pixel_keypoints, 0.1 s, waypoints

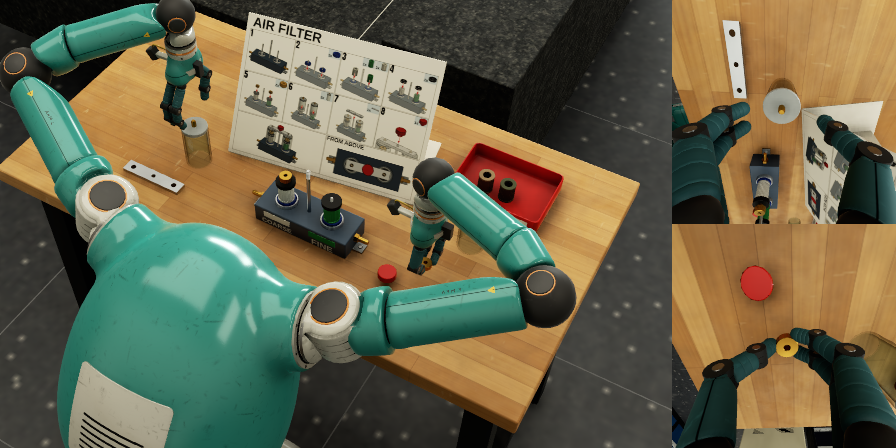R 166 73 1809, 0 64 77, 50 -67 55, 13, tips 0 -15 144, 12 15 146, -12 16 146. L -293 -236 1951, 1 64 77, 50 -67 55, 74, tips 0 46 146, 12 -45 146, -12 -45 146. Base. Camera 2337, 0 -64 -77

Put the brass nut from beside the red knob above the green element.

R574463491569532493571519490t500523488i500482492m500479491 L348257501370303501341348499t500500500i500499500m500500500 B500499501
